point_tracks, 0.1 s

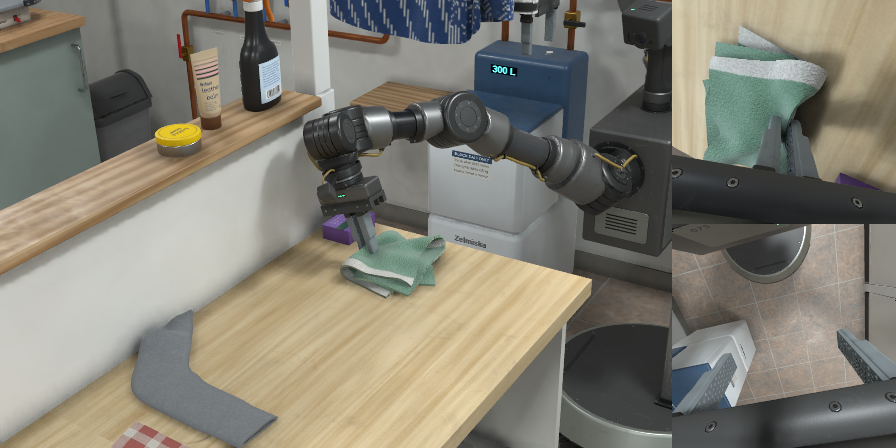R 453 -407 2292, 4 89 44, -57 39 -73, 110. L 57 40 1808, 32 91 24, -77 10 64, 8. Camera 879, -4 -90 -44
0: (539.5, -11.9, 2.239)
1: (549.1, 34.1, 2.340)
2: (524.6, 49.2, 2.245)
10: (345.7, 182.9, 1.779)
11: (361.2, 246.4, 1.817)
12: (373.7, 245.0, 1.799)

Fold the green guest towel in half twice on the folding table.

0: (539.6, -11.9, 2.239)
1: (549.1, 34.1, 2.340)
2: (524.6, 49.1, 2.245)
10: (345.1, 183.4, 1.780)
11: (357.6, 247.1, 1.823)
12: (376.3, 245.1, 1.796)
